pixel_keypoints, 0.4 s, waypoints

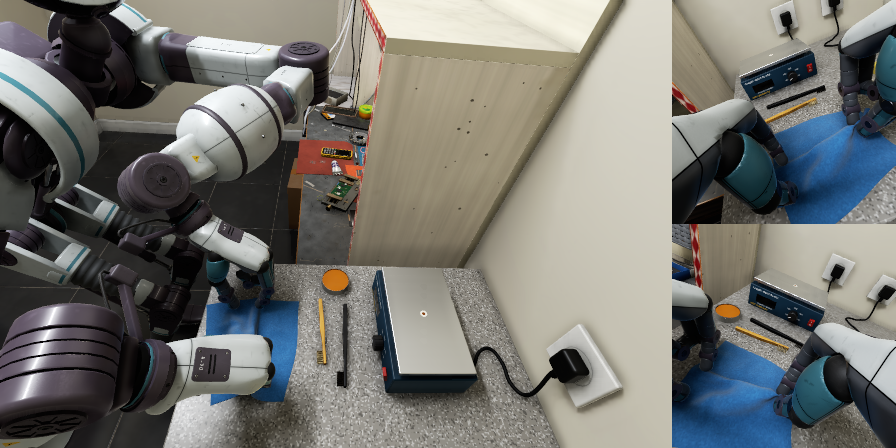R -137 222 469, -9 53 84, 99 1 11, 0, tips 21 47 153, 25 68 154, 9 55 81. L -164 140 570, -5 85 53, -99 0 -10, 13, tips 21 -35 153, 23 -81 155, 9 -54 93. Camera 647, 8 -71 -70

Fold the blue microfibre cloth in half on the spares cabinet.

R394695500t500504499i500498499m500500500 L404537508404614508419614507t500498500i500500500m500500501
